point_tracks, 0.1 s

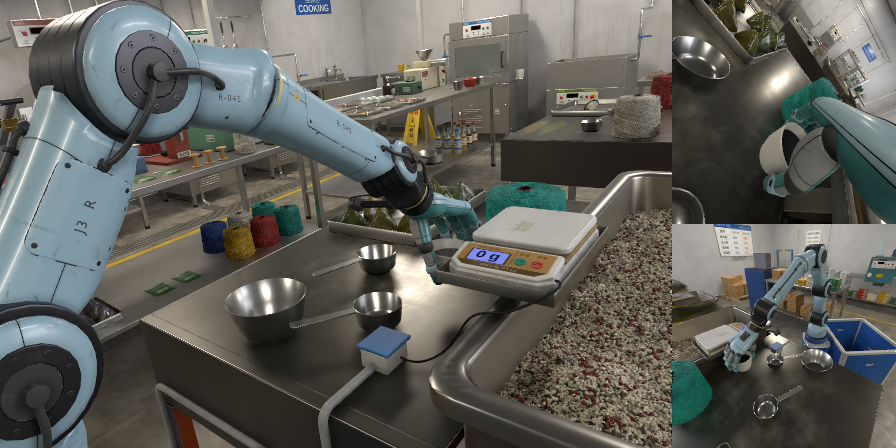R 208 73 926, 34 90 26, 53 -41 74, 70, tips 18 9 148, 25 96 150, 5 98 149, -15 93 145, -33 94 130. Camera 474, -12 -94 -33
0: (427.5, 203.3, 0.895)
1: (437.2, 273.8, 0.893)
2: (455.0, 251.0, 0.960)
3: (0.018, 0.009, 0.148)
4: (0.025, 0.096, 0.150)
5: (0.005, 0.098, 0.149)
6: (-0.015, 0.093, 0.145)
7: (-0.033, 0.094, 0.130)

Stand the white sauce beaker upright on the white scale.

0: (418.9, 187.8, 0.892)
1: (433.4, 256.1, 0.893)
2: (448.4, 237.3, 0.949)
3: (0.018, 0.013, 0.148)
4: (0.025, 0.093, 0.150)
5: (0.005, 0.097, 0.149)
7: (-0.033, 0.095, 0.130)
